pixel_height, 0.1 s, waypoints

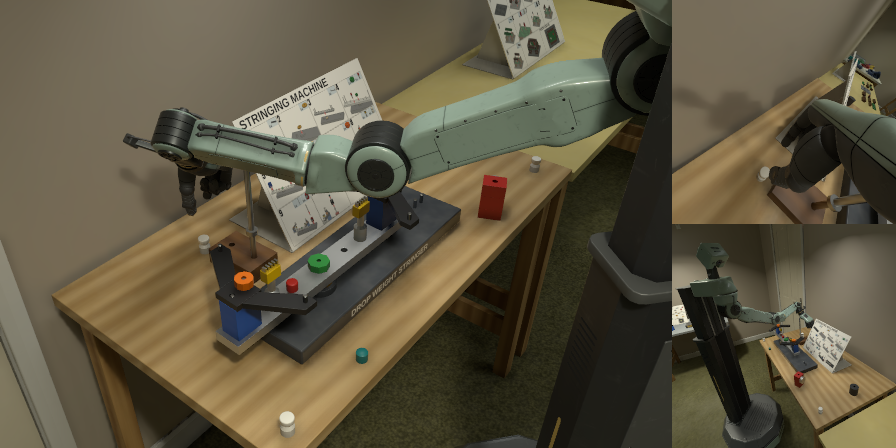R -272 762 1117, -16 98 6, 37 0 93, 24, tips 19 27 148, 19 86 150, 8 52 89, -14 48 80. Base. Camera 895, 0 59 81, 100 -1 0

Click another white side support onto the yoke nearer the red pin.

R200206115500499499501t500500500i500500500m500500500r500500500 B500500501
